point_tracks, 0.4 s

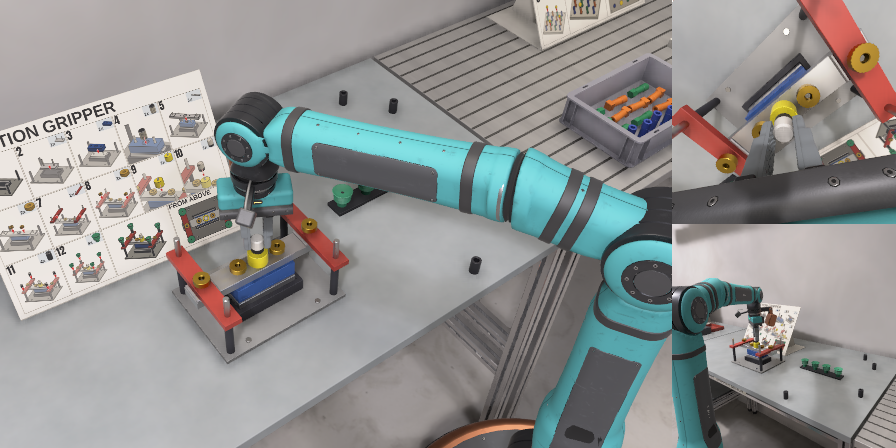R -127 26 1216, -4 70 71, -99 9 -15, 21. Base. Camera 1031, 4 -70 -72
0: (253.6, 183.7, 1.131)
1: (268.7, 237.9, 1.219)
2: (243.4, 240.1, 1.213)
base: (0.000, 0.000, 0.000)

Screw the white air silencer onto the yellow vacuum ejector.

0: (253.8, 184.5, 1.132)
1: (262.5, 245.2, 1.209)
2: (249.6, 233.9, 1.225)
